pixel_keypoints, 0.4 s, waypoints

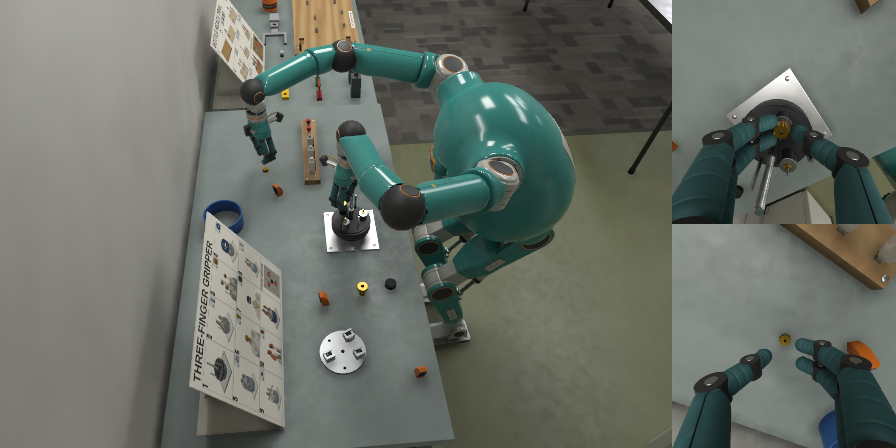R -228 -216 1598, 2 65 76, 60 60 -53, 25, tips 0 -22 146, 12 20 147, -12 20 147. L 23 -63 1428, -6 67 74, 55 -60 58, 14, tips 0 16 145, 12 -15 146, -12 -15 146. Base. Camera 1153, 0 -64 -77

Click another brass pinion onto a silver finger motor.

R421358507422398505429407508i500500500m500500500 L509398463510443468502456463t500504500i500495500m500495500 B500500500
